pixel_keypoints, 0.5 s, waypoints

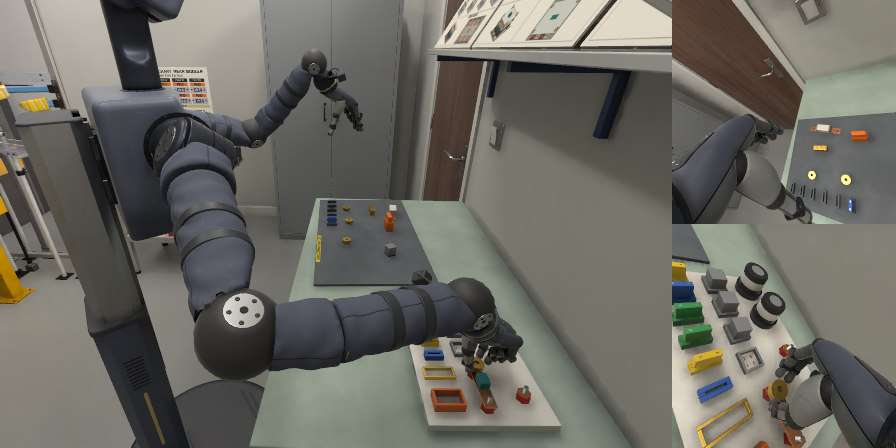R 263 254 641, 0 89 46, 83 -25 50, 28, tips 15 25 124, 24 68 125, 6 69 125, -10 40 66, -21 39 59. L 31 -301 1105, 0 89 45, -81 27 -53, 96, tips 15 12 123, 21 -106 124, 4 -106 125, -13 -107 122, -28 -104 102. Base. Camera 572, 0 -89 -45

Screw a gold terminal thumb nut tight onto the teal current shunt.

R653627500633710503646695497t500503500i500496500m500495500r500500500l500500500 L509299500
